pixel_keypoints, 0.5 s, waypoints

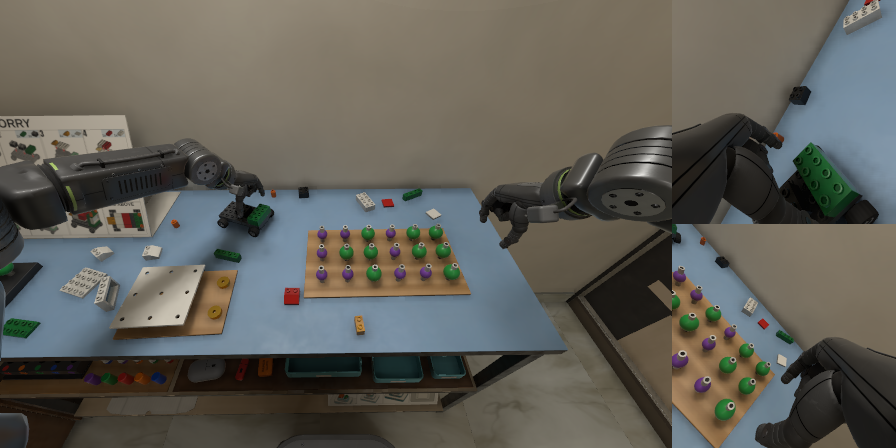R 270 9 439, 1 70 72, -17 -70 69, 30, tips 13 10 105, 12 69 105, 5 36 63, -8 34 55, -18 33 50. L -221 -55 675, -4 69 72, -42 64 -64, 54, tips 13 6 104, 13 -85 105, 5 -36 61, -8 -34 52, -18 -33 47. Base. Head 0 46. Camera 520, 0 -70 -72

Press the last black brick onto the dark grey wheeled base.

R693418502666525498647490506t500500500i500500500m500500500r500500499l500500500 L398405517392459548415445521t500499500i500501500m500500501r500500504l501500502
